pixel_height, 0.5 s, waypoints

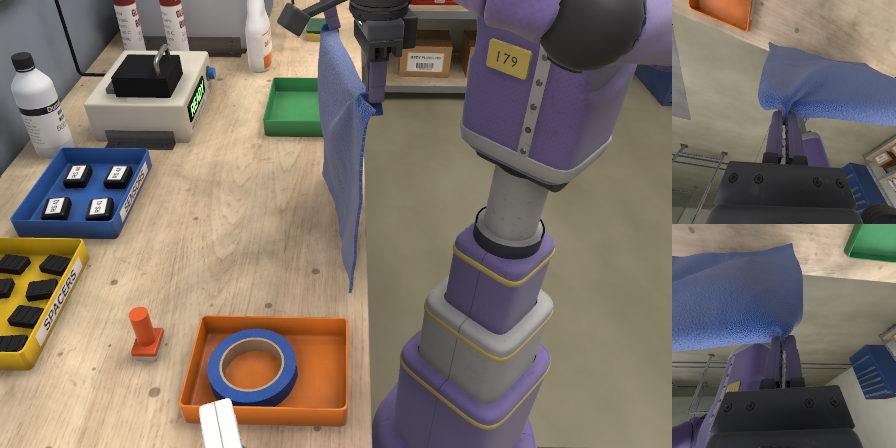R -5 315 845, 26 97 5, -20 1 98, 4. L 47 312 614, 1 100 0, -20 0 98, 4. Camera 631, 0 65 76, 100 0 0

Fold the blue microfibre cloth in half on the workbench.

R332018316500500500496 L374089318500500500496
